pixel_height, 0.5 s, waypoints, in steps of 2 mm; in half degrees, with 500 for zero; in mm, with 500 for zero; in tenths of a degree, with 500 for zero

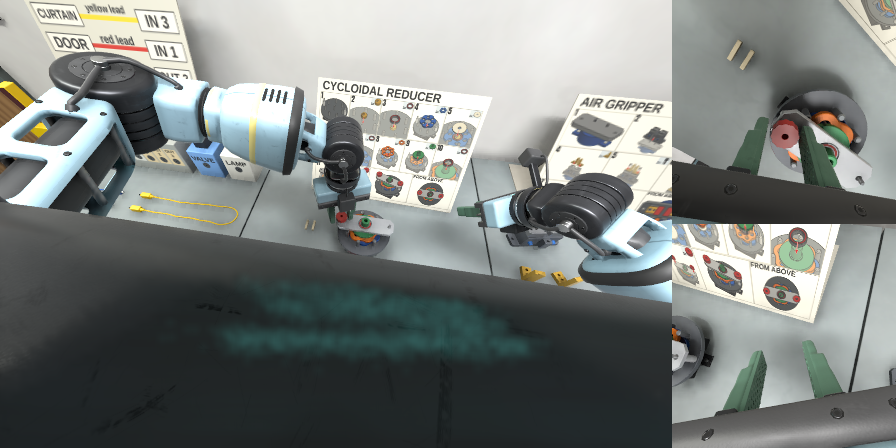R 305 434 318, -18 80 57, 95 0 31, 40. L 12 478 329, 0 100 0, 97 0 25, 34. Base. Camera 1430, 0 84 54, 100 0 0

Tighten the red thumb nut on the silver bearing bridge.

L340215476500388500500
